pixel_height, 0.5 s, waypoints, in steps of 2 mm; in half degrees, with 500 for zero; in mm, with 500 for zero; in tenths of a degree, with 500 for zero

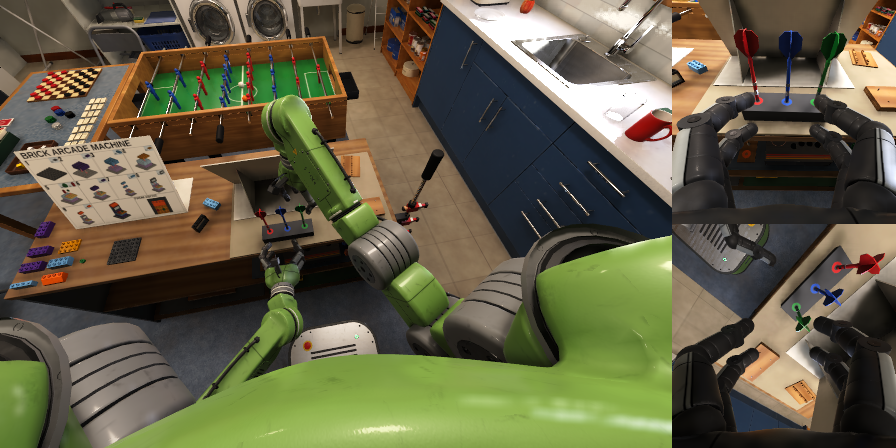R -99 527 380, -2 100 -1, -83 -1 56, 60, tips 19 -38 146, 18 38 147, -18 37 147, -18 -37 147. L -167 654 283, -17 34 92, 98 0 19, 60, tips 18 38 146, 18 -38 147, -18 -38 147, -18 38 147. Base. Camera 1546, 0 87 49, 100 0 0

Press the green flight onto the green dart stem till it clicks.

R301199510500500501501t500500500i500500500m500501500r500499500 L282247446500500500501t500500500i500500500m500500500r500500500 B500500500
